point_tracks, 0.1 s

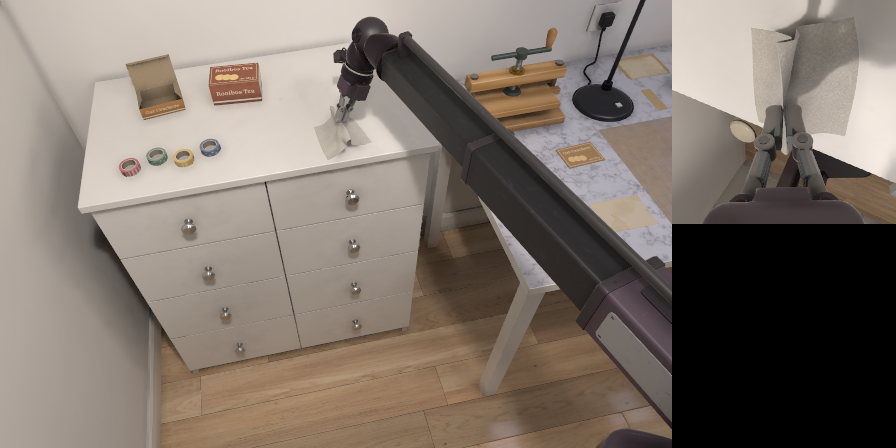R 12 -240 1206, -29 71 64, 87 -9 49, 2. Camera 1794, -5 -62 -78
0: (357.6, 68.5, 1.128)
1: (336.2, 116.1, 1.200)
2: (344.6, 116.2, 1.211)

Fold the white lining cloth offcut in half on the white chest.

0: (364.9, 64.4, 1.129)
1: (337.3, 111.2, 1.191)
2: (344.8, 112.4, 1.203)
